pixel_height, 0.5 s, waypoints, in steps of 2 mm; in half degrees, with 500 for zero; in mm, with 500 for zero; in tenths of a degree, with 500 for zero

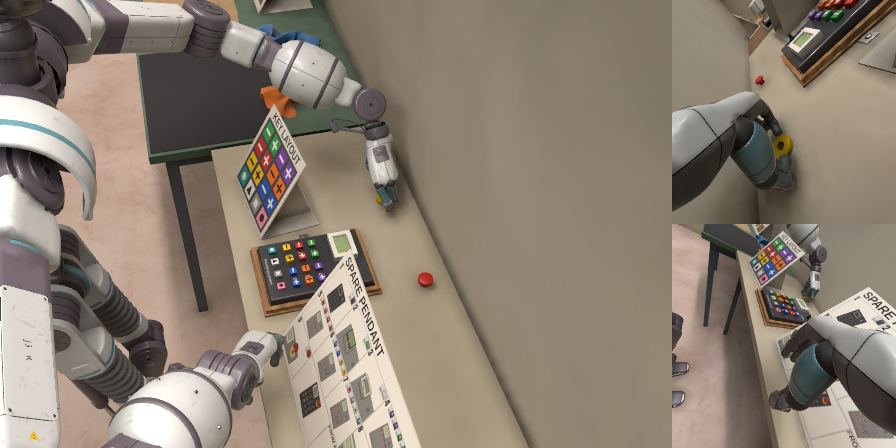R -136 1217 699, 2 100 6, 37 -6 93, 70, tips 21 13 153, 30 103 155, 6 104 155. L 146 1312 1279, 18 98 1, -24 3 97, 22, tips 24 -28 133, 25 -88 135, 8 -54 92. Base. Camera 2094, 1 74 67, 100 -1 0

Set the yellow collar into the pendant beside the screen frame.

R256376439500500501500t500500500i500500500m500500500 L384198391500500500483t501493498i501507497m500500492 B500500501
